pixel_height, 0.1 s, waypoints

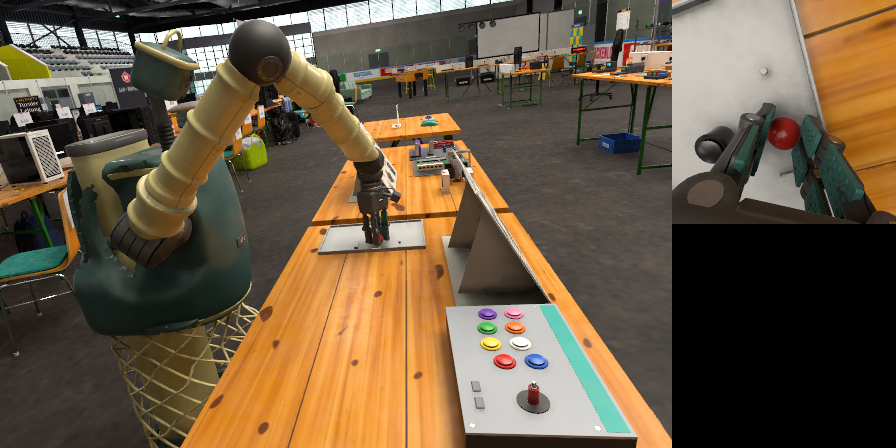R 61 482 1169, 1 100 -1, -68 0 -74, 31. Base. Camera 515, -5 34 94, 99 13 0

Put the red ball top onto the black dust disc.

R376231046500501500469 B500500500
